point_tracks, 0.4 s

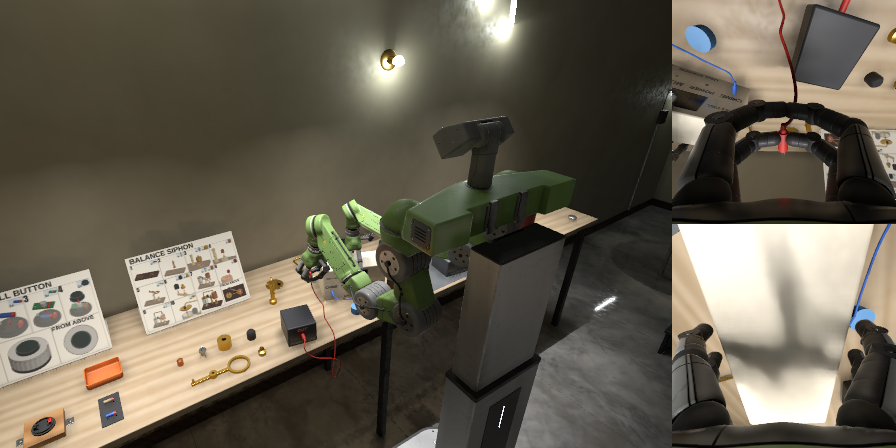R 70 173 1769, 1 89 45, 18 44 -88, 126, tips 18 -84 141, 18 84 140, -18 84 140, -18 -84 141. L -90 200 1537, -13 76 64, -85 25 -46, 0, tips 18 6 129, 18 -3 129, -18 -10 129, -18 10 129. Base. Camera 1085, -1 -89 -45
0: (351.5, 238.8, 1.715)
1: (347.6, 254.6, 1.833)
2: (355.1, 272.6, 1.705)
3: (0.018, -0.084, 0.141)
4: (0.018, 0.084, 0.140)
5: (-0.018, 0.084, 0.140)
6: (-0.018, -0.084, 0.141)
10: (314.1, 253.7, 1.461)
11: (308.7, 277.4, 1.533)
12: (313.4, 275.8, 1.542)
13: (0.018, 0.006, 0.129)
14: (0.018, -0.003, 0.129)
15: (-0.018, -0.010, 0.129)
16: (-0.018, 0.010, 0.129)
base: (0.000, 0.000, 0.000)

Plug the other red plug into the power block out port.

0: (351.5, 228.9, 1.693)
1: (347.6, 245.5, 1.812)
2: (355.1, 263.0, 1.684)
10: (314.1, 253.7, 1.461)
11: (308.6, 277.4, 1.533)
12: (313.4, 275.7, 1.542)
13: (0.018, -0.005, 0.121)
14: (0.018, 0.015, 0.116)
15: (-0.018, 0.008, 0.118)
16: (-0.018, -0.009, 0.117)
